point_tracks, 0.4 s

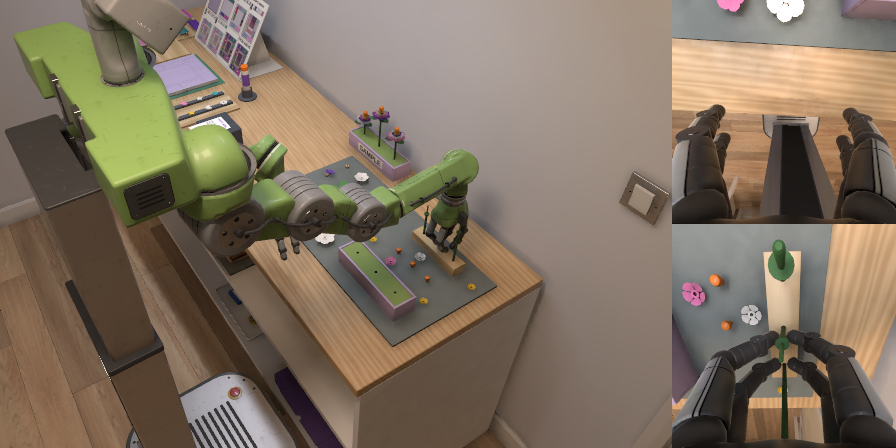R 284 48 1555, -1 72 69, 83 -38 40, 8, tips 18 -12 146, 18 12 147, -18 11 147, -18 -11 147. L -156 27 1507, -1 72 69, 57 57 -59, 126, tips 18 74 147, 18 -74 147, -18 -74 147, -18 74 147. Base. Camera 1180, 0 -72 -69
0: (450.1, 207.5, 1.472)
1: (439.6, 243.4, 1.549)
2: (447.6, 239.3, 1.561)
3: (0.018, -0.012, 0.146)
4: (0.018, 0.012, 0.147)
5: (-0.018, 0.011, 0.147)
6: (-0.018, -0.011, 0.147)
10: (270.4, 198.3, 1.424)
11: (288.9, 251.0, 1.464)
12: (259.3, 217.6, 1.550)
13: (0.018, 0.074, 0.147)
14: (0.018, -0.074, 0.147)
15: (-0.018, -0.074, 0.147)
16: (-0.018, 0.074, 0.147)
base: (0.000, 0.000, 0.000)

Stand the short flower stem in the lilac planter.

0: (450.1, 207.5, 1.472)
1: (440.7, 242.9, 1.551)
2: (446.5, 239.9, 1.559)
3: (0.019, -0.009, 0.146)
4: (0.018, 0.008, 0.147)
5: (-0.018, 0.005, 0.147)
6: (-0.018, -0.005, 0.146)
10: (270.3, 198.3, 1.424)
11: (288.9, 251.0, 1.464)
12: (259.3, 217.6, 1.550)
